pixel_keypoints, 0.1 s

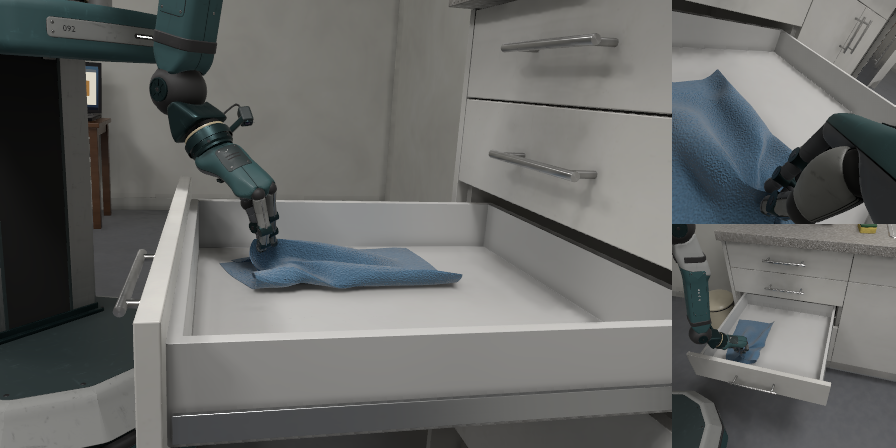R -95 20 808, 20 89 41, 60 22 -77, 0, tips 14 34 126, 21 49 125, 3 49 126. Camera 738, 5 -97 -23

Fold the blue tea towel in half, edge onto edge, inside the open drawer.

R406409489424530488431536488t502517495i499490496m501495497
